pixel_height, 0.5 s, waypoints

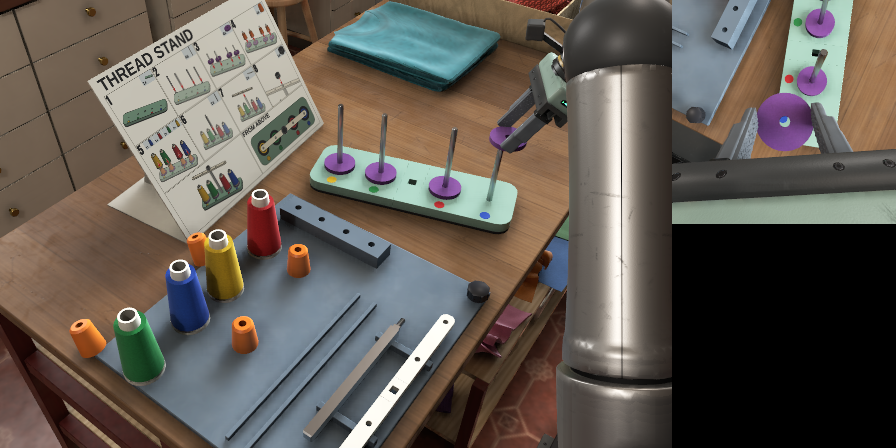R 277 572 827, -53 85 5, 11 1 99, 53. Base. Camera 762, 1 68 73, 100 -1 0

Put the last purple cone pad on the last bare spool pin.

R504127175501500500490 B500500500
